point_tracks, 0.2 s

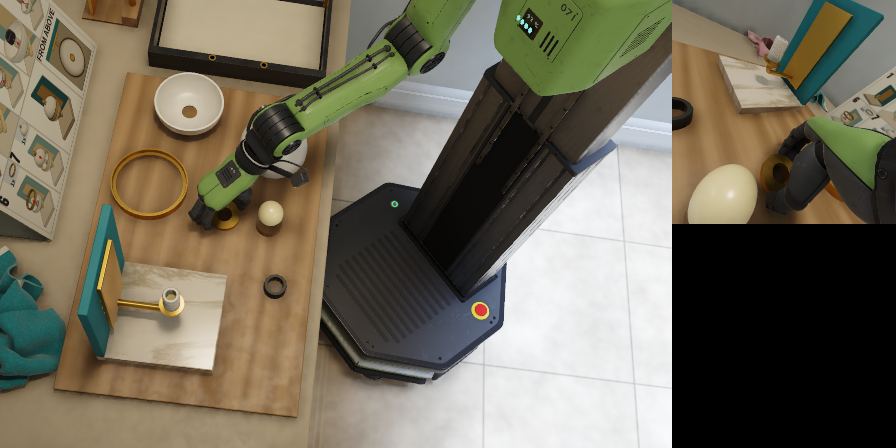R -203 -19 1446, -15 40 90, -84 43 -33, 54, tips 15 11 125, 24 79 126, 7 80 126, -10 40 66. Base. Camera 1357, 15 -40 -90
0: (224.1, 182.7, 1.337)
1: (240.5, 204.0, 1.458)
2: (204.2, 221.2, 1.434)
3: (0.015, 0.011, 0.125)
4: (0.024, 0.079, 0.126)
5: (0.007, 0.080, 0.126)
6: (-0.010, 0.040, 0.066)
base: (0.000, 0.000, 0.000)

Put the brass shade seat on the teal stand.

0: (224.2, 182.7, 1.337)
1: (236.9, 205.7, 1.455)
2: (208.0, 219.3, 1.436)
3: (0.015, 0.015, 0.125)
4: (0.024, 0.078, 0.126)
5: (0.007, 0.077, 0.126)
